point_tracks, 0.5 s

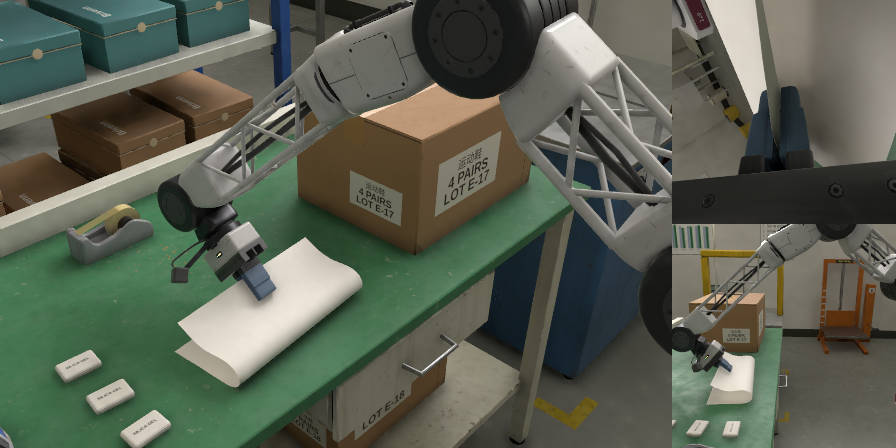R -121 108 1195, 58 81 -3, -53 40 75, 2. Camera 786, 0 -84 -54
0: (218.5, 229.7, 1.198)
1: (264.1, 287.1, 1.187)
2: (258.1, 291.6, 1.203)

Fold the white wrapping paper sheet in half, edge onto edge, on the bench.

0: (223.5, 233.1, 1.194)
1: (263.2, 295.7, 1.199)
2: (252.1, 298.3, 1.223)
